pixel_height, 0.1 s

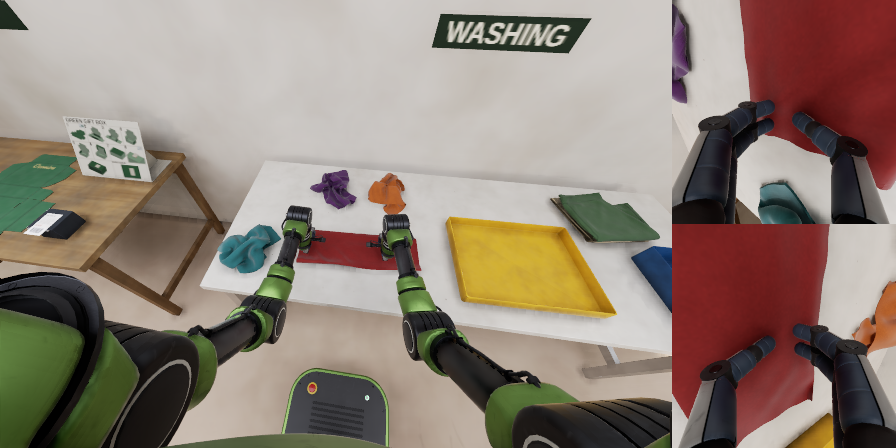R 199 836 529, 0 85 53, 0 -53 85, 19, tips 0 -18 145, 12 18 147, -12 19 146. L -113 836 562, 10 85 52, -16 53 -83, 19, tips 0 18 145, 12 -18 146, -12 -18 147. Base. Head 8 52. Camera 861, 0 79 61, 100 0 0

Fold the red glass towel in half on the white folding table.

R382246023500500500503t500496501i500500500m500499501 L308241023500501500504t500504501i500500500m500500500 B500500500
